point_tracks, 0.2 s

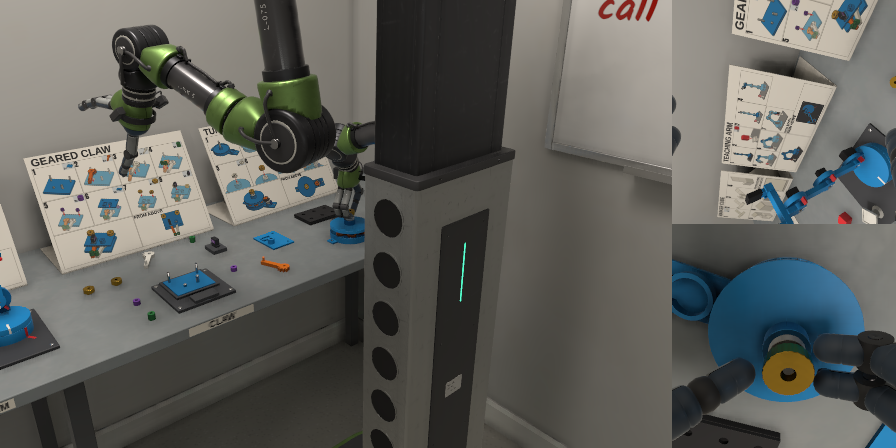R 39 -25 1654, 2 92 39, -43 35 -83, 32, tips 0 -25 129, 12 24 130, -12 24 131. L -462 -174 1205, -68 33 66, 47 88 3, 126, tips 0 75 145, 12 -74 147, -12 -74 147. Base. Camera 692, -1 -92 -39
0: (348.7, 172.6, 1.608)
1: (352.9, 210.9, 1.676)
2: (345.1, 217.4, 1.633)
3: (0.000, -0.025, 0.129)
4: (0.012, 0.024, 0.130)
5: (-0.012, 0.024, 0.131)
10: (132.9, 109.1, 1.127)
11: (123.1, 168.5, 1.208)
12: (88.4, 104.0, 1.203)
13: (0.000, 0.075, 0.145)
14: (0.012, -0.074, 0.147)
15: (-0.012, -0.074, 0.147)
base: (0.000, 0.000, 0.000)

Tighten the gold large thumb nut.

0: (348.9, 172.6, 1.607)
1: (347.6, 210.5, 1.678)
2: (349.8, 217.6, 1.630)
4: (0.012, 0.025, 0.130)
5: (-0.012, 0.024, 0.130)
10: (132.8, 109.1, 1.127)
11: (123.1, 168.6, 1.208)
12: (88.4, 104.1, 1.203)
